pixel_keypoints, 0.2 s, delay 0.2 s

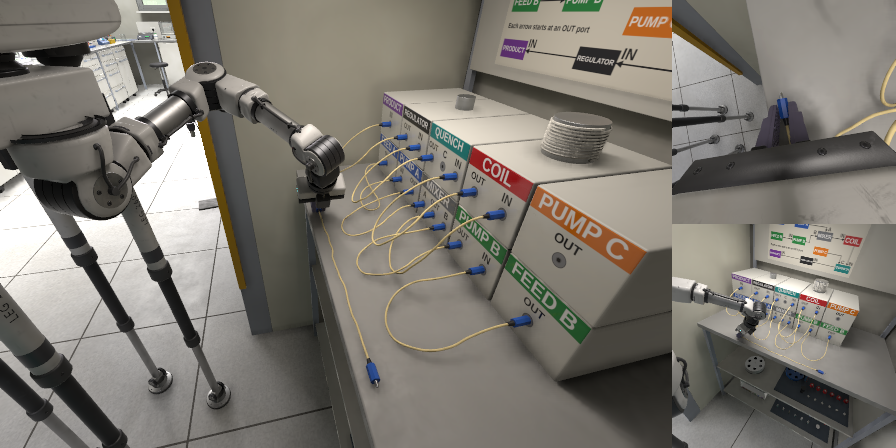R -47 -46 832, -11 41 90, 98 -13 17, 14. Base. Camera 454, 0 -83 -56

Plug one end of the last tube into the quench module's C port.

R476409436477450450486451442 B500500500
